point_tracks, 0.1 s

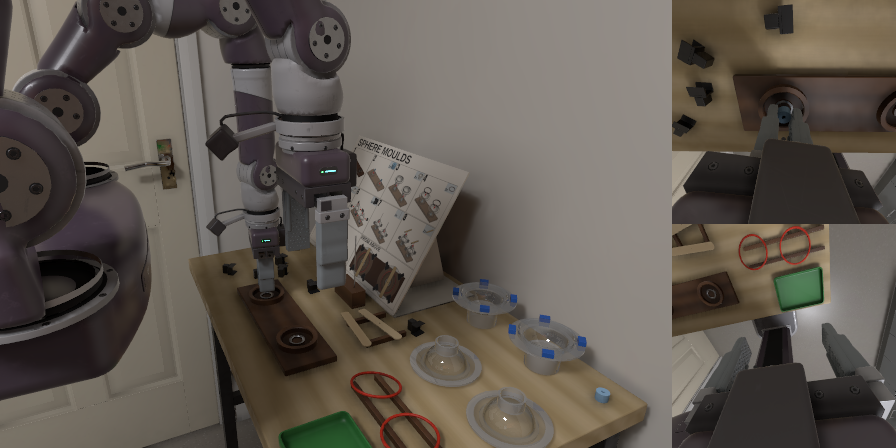R -25 35 527, 1 94 35, 39 32 -86, 94. L -138 114 940, 1 94 35, 26 34 -91, 17. Base. Camera 483, -1 -94 -35
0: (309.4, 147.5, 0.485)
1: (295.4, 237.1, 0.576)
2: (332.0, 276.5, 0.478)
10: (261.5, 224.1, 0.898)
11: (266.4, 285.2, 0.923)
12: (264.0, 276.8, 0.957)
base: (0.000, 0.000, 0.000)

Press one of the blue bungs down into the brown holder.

0: (309.2, 147.6, 0.485)
1: (295.3, 237.1, 0.576)
2: (331.9, 276.5, 0.478)
10: (260.3, 229.0, 0.901)
11: (264.9, 287.8, 0.934)
12: (263.7, 283.2, 0.952)
